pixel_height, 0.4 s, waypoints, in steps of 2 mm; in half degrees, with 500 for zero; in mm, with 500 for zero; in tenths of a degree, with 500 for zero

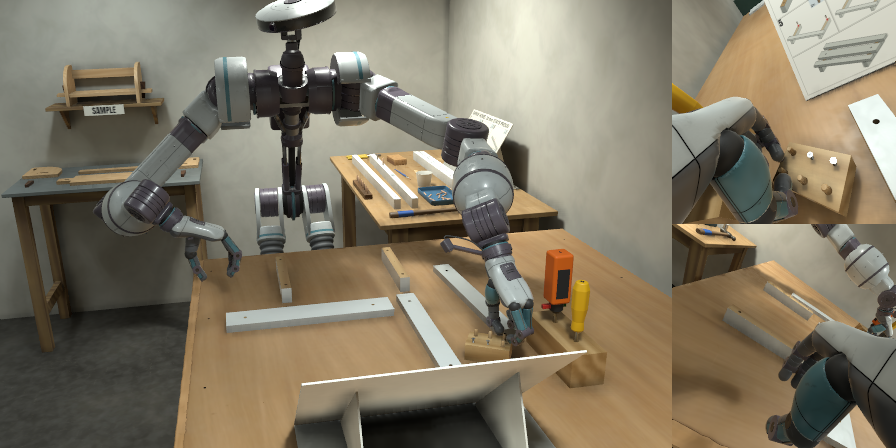R -326 622 1530, 14 99 2, 98 -14 16, 50, tips 22 22 153, 30 93 155, 6 93 154. L 336 661 1206, 0 100 0, -41 0 91, 8, tips 24 -38 133, 26 -78 135, 8 -55 93. Base. Camera 1496, -1 31 95, 100 3 0

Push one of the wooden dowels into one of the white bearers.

R215270437500500500499t500500500i500499500m500500500 L505338416499501500501t500500500i500500500m500500500 B500500500
